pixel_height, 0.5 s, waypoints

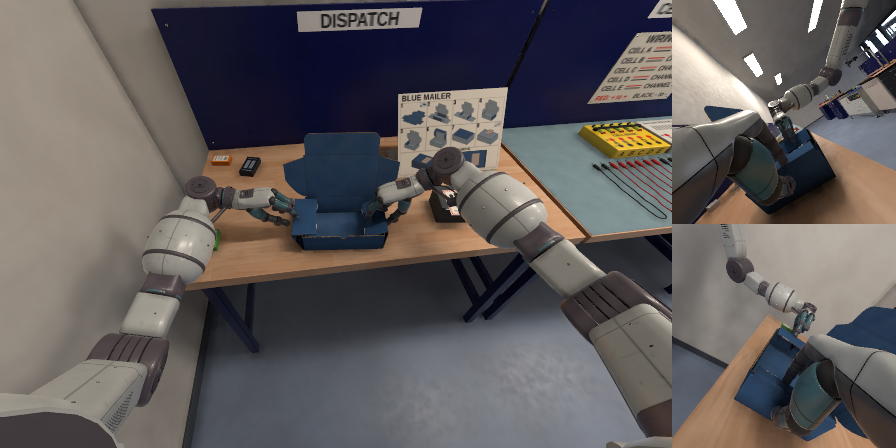R 136 632 565, -27 96 0, -96 -27 -3, 23, tips 21 28 152, 22 89 154, 9 54 85. L -144 619 557, 67 75 3, -75 67 -3, 9, tips 22 -37 153, 23 -79 155, 8 -54 93. Base. Camera 696, 0 76 65, 100 0 0

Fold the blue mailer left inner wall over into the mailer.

R378220052500501489492t500505500i500493500m500500500 L289221061499500503491t500499500i503519494m500500500 B500500500
